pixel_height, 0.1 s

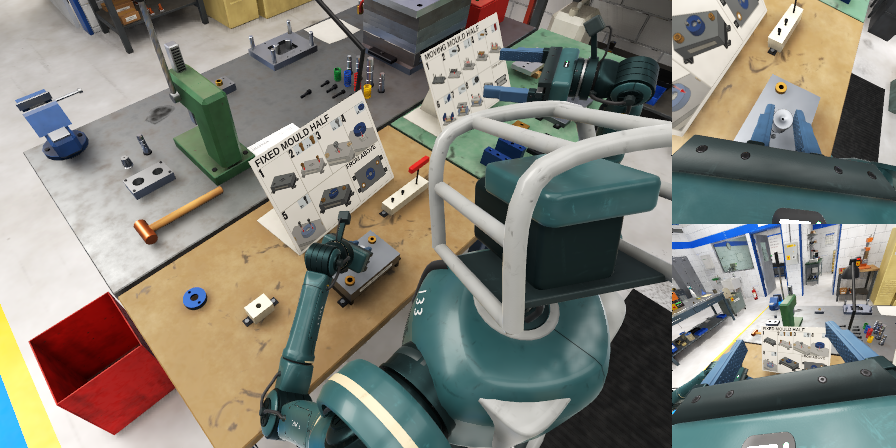R 287 415 691, -88 16 45, 44 -8 89, 110. L 38 834 602, 41 68 61, 84 -1 -55, 27. Base. Camera 948, -2 77 63, 100 3 0

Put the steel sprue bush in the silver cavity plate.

R498071533 L360249106500500500491 B500500500
